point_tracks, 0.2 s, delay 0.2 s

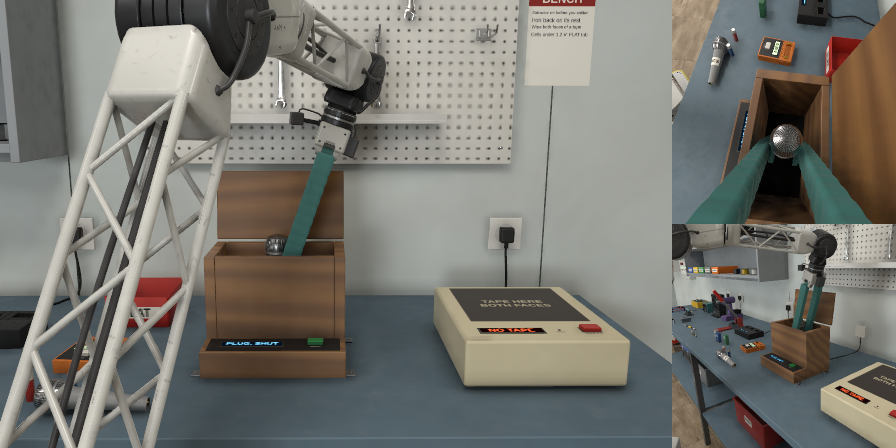R -102 101 1196, -33 93 17, -1 -19 98, 31. Camera 471, 0 -98 -18
0: (302.9, 217.6, 1.175)
1: (282.0, 278.1, 1.171)
2: (284.0, 271.1, 1.221)

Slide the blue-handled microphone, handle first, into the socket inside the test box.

0: (302.9, 222.1, 1.177)
1: (282.6, 280.1, 1.188)
2: (283.4, 277.3, 1.208)
